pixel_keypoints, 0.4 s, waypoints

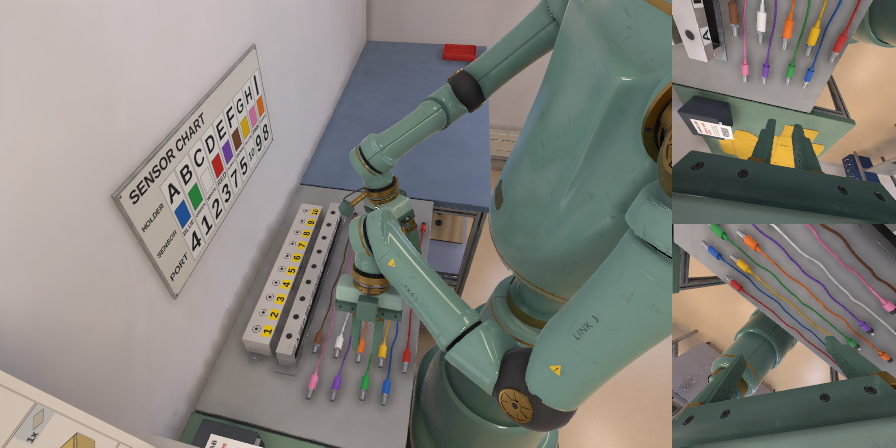R 135 39 878, 30 80 52, -52 -32 79, 110. L 53 212 706, -5 93 37, 97 14 -20, 24. Base. Camera 836, -5 -69 -72

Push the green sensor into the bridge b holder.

R554456515590509581540485530 L535589500
